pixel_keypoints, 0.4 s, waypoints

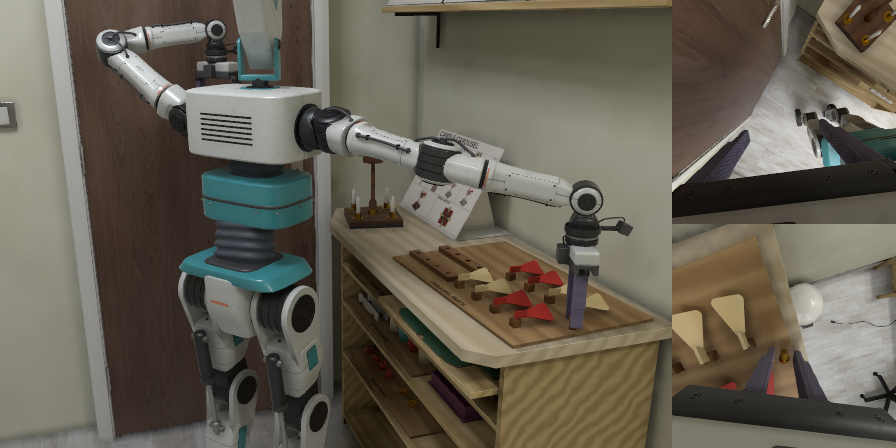R 497 196 1440, 1 96 29, -13 29 -95, 34. L -357 -329 2124, 1 96 29, 83 15 -53, 128. Base. Camera 1492, -1 -96 -29

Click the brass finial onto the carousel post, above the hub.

R740558500734636489736642512 L382280500 B500500500
